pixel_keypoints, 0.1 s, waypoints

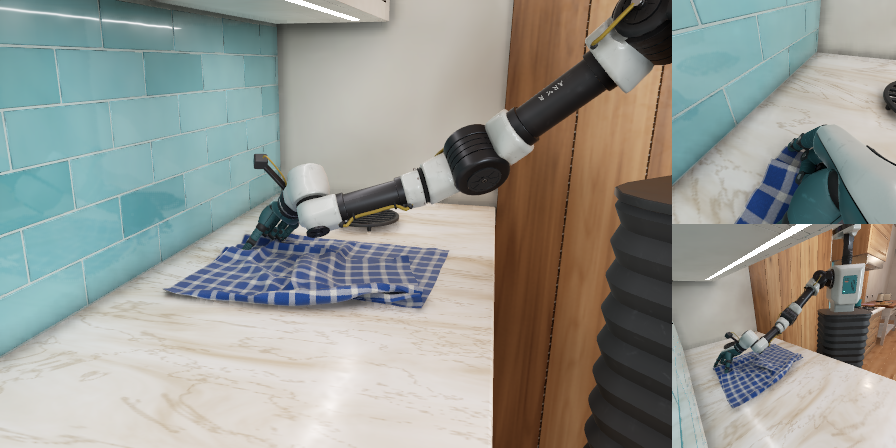R -179 35 1202, -63 74 25, 7 -26 96, 73, tips 15 -13 123, 15 106 124, 6 44 74, -10 41 66, -22 39 59. Camera 376, 0 -96 -27

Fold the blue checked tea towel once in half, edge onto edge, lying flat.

R450461504413531506421514501t500500500i500500500m500500500r500500498l500500500
